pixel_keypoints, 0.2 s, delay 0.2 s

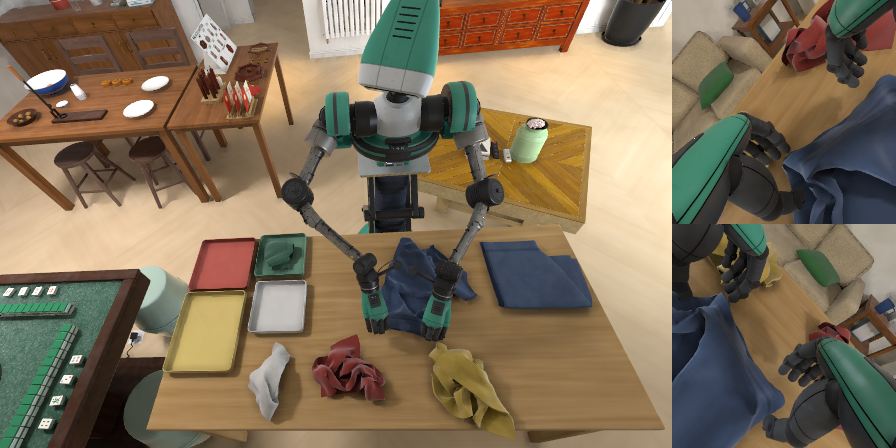R 147 317 1089, 9 61 79, 23 75 -61, 50, tips 15 14 124, 21 80 125, 4 80 125, -12 80 121, -28 82 109. L 298 331 1058, 10 61 79, 38 -75 54, 44, tips 16 -17 124, 21 -76 125, 4 -76 125, -13 -77 122, -28 -79 109. Base. Camera 1108, -9 -61 -79

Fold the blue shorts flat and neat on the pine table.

R543611481539622480545647485t500499500i500500500m500501500r500500500l500500500 L597623483594630487588661482t500500500i500500500m500500501r500501500l500500500 B500500500
